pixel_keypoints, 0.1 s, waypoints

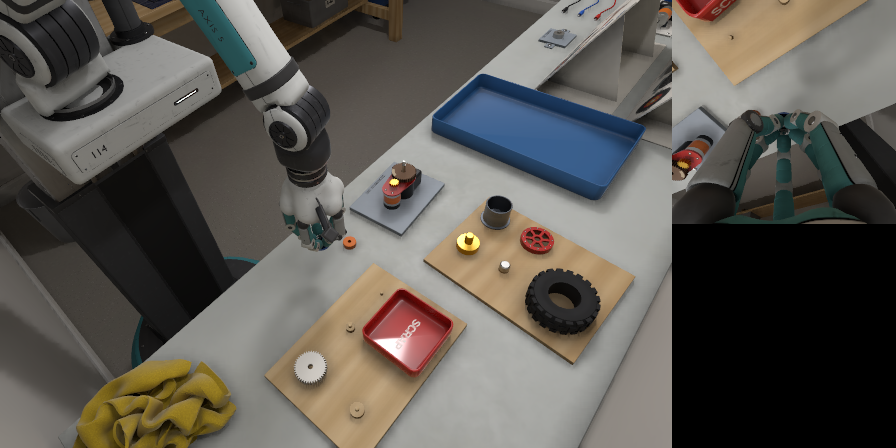R -28 22 759, 9 64 76, -81 -40 43, 10, tips 0 -13 147, 12 -4 146, 8 11 147, -8 11 146, -12 -4 146. Camera 680, -9 -65 -76

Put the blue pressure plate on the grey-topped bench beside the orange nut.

R474492565487558560478552554t500510495i487504493m491488492r508489493l514504492
